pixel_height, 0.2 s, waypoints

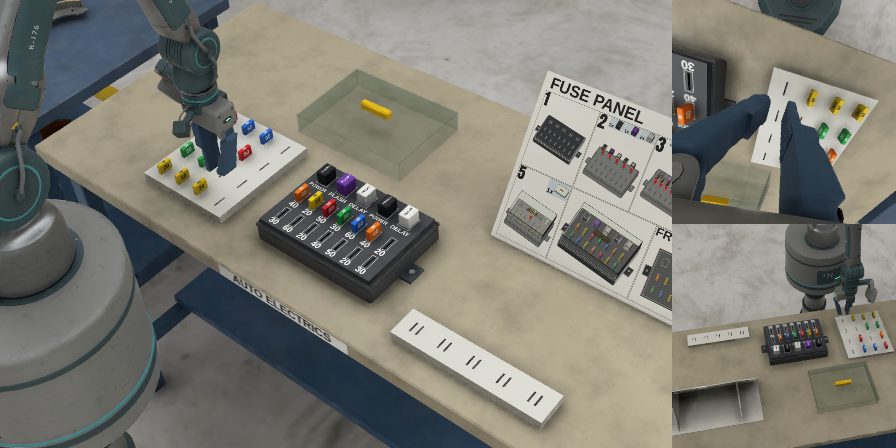R -309 1116 1315, 0 100 -1, -76 1 65, 19. Base. Camera 1221, -6 70 71, 100 8 0

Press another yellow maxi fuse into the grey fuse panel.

R195161091500500501500
